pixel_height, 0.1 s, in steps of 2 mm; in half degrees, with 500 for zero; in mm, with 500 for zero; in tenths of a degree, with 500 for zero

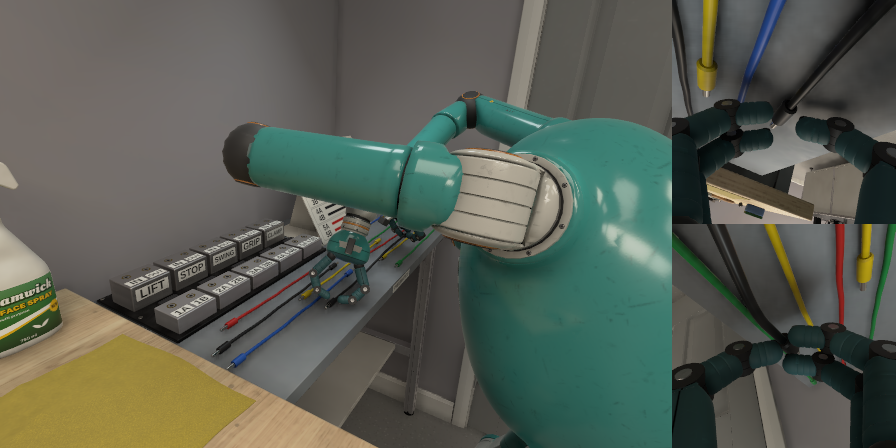R 208 367 974, 21 86 47, -62 -26 74, 1, tips 0 -10 129, 12 11 131, -12 6 130. L 5 401 671, -27 86 -42, 96 25 -12, 16, tips 0 17 130, 12 -16 130, -12 -15 130. Base. Camera 1262, 1 33 94, 100 -3 0

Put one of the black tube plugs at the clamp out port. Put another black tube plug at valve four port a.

R406235447500500500499t500511492i500481484m500505504 L331304427500500500501t500500500i500500500m500501499 B500500500
